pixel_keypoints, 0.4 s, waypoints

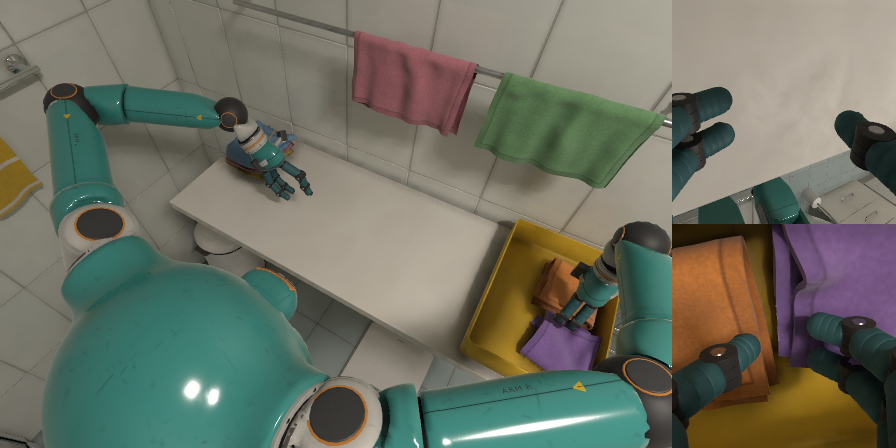R 483 181 791, -2 64 77, -65 57 -50, 27, tips 0 -23 145, 12 21 147, -12 22 146. L -96 -81 936, 55 65 53, 69 1 -72, 59, tips 0 39 145, 12 -38 147, -12 -37 147. Base. Camera 1667, -2 -61 -79

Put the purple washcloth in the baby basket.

R773564456742600464735628457t500498500i500502500m500502500 L429395500471448497450451503t500500500i500500500m500500500 B500500500
